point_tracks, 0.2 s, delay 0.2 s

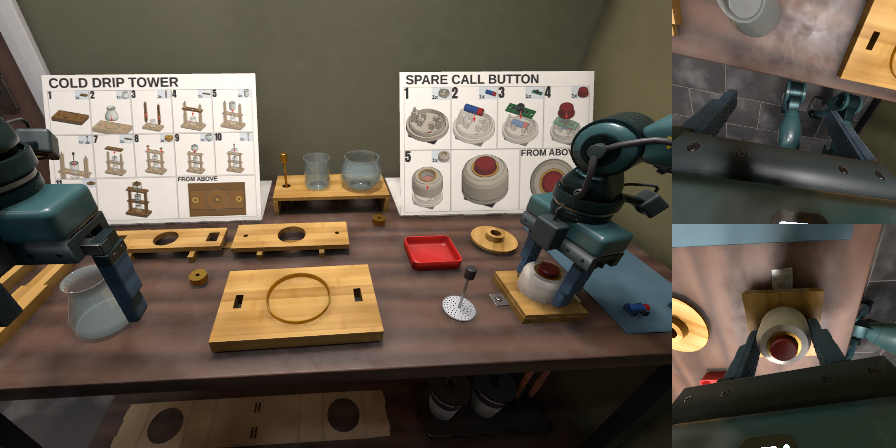R 306 85 459, 0 83 56, 25 54 -80, 58. L -254 80 296, 0 83 56, 100 -3 4, 110. Base. Camera 363, 0 -83 -56
0: (577.4, 211.2, 0.392)
1: (522.7, 263.3, 0.490)
2: (564.2, 299.9, 0.428)
10: (-9.3, 196.6, 0.229)
11: (138.4, 304.9, 0.298)
12: (-2.5, 309.8, 0.293)
base: (0.000, 0.000, 0.000)

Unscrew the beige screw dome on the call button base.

0: (578.0, 211.6, 0.391)
1: (524.2, 266.0, 0.485)
2: (562.9, 297.5, 0.431)
10: (-9.3, 196.3, 0.229)
11: (138.4, 304.8, 0.298)
12: (-2.5, 309.6, 0.293)
